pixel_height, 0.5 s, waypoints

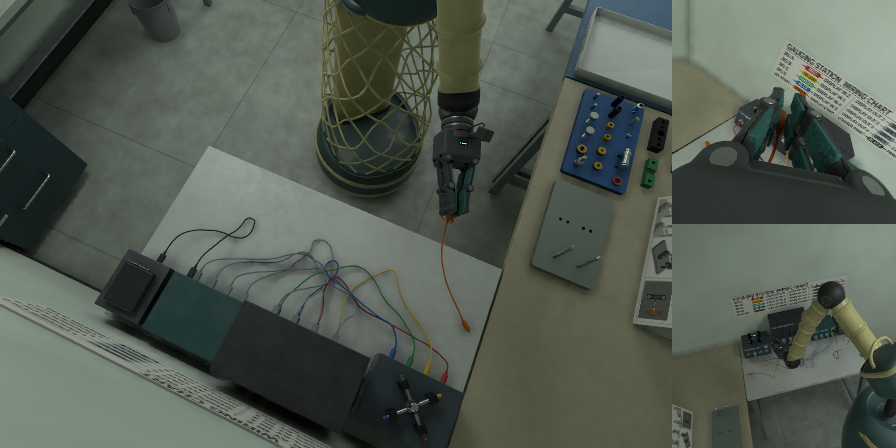R 245 743 294, -9 15 -98, -98 -19 6, 13. Base. Camera 1175, 2 95 32, 100 -2 0

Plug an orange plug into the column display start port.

R449208416502502497494 B500500500
